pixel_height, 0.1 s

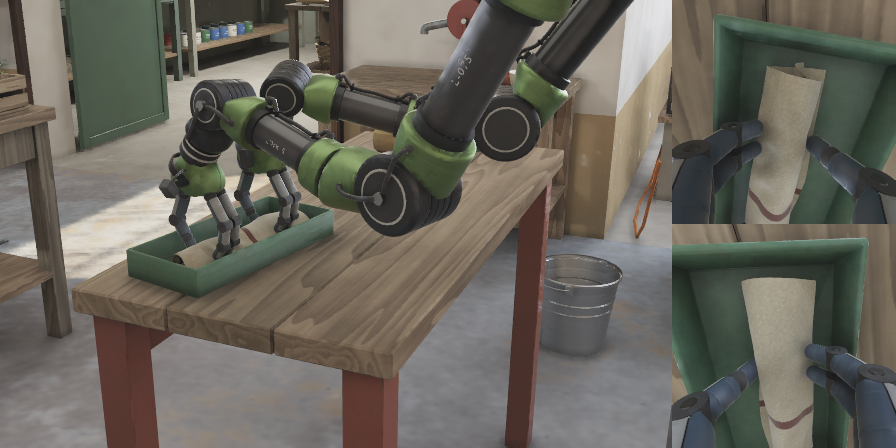R -117 471 1379, 9 99 -6, 82 -10 -56, 41, tips 0 -29 145, 12 28 146, -12 29 146. L -204 472 1256, 9 99 -5, -85 10 51, 41, tips 0 30 145, 12 -28 147, -12 -29 147. Base. Camera 511, 0 33 94, 100 1 0

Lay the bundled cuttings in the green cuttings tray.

R268220039500500500501t500500500i500500500m500500500 L207246038500500500501t500500500i500500500m500500500 B500500500
